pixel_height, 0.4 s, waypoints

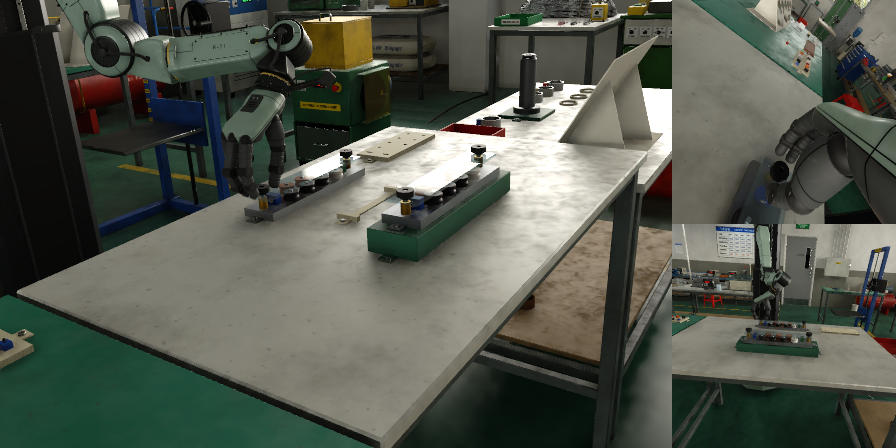R -159 372 1153, 0 100 0, -66 0 -75, 40, tips 19 26 149, 31 86 150, 8 86 150, -13 49 79. Base. Camera 435, -2 37 93, 100 6 0

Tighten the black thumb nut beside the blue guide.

R260183062500470500499t500500500i500501500m500500500r500500500 B500500500
